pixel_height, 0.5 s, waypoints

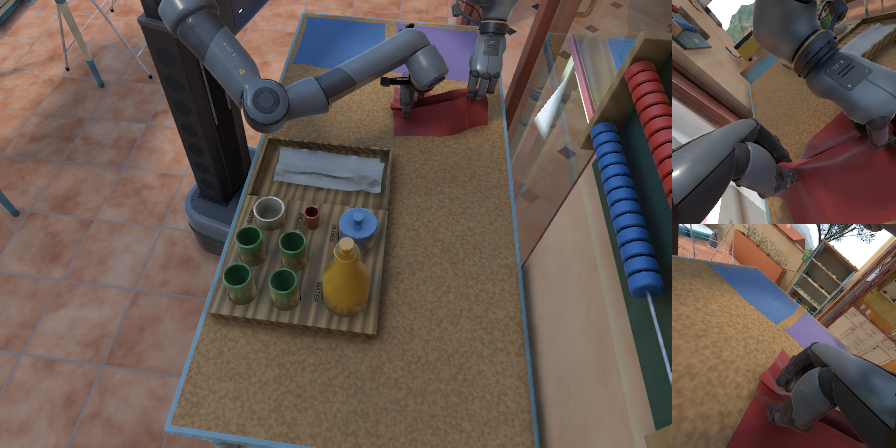R 187 814 963, 0 100 1, 6 -1 100, 27, tips 20 25 124, 25 68 125, 6 68 124, -13 40 67. L 341 754 943, 0 100 0, 13 0 99, 0, tips 23 -39 123, 24 -55 123, 6 -49 120, -13 -40 67. Base. Camera 836, 0 81 59, 100 0 0

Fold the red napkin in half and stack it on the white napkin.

R407102035500500500533t496483499i501516500m500517500r500500500 L474090088499500500500t501495499i499506498m500500500r500500501 B500500500
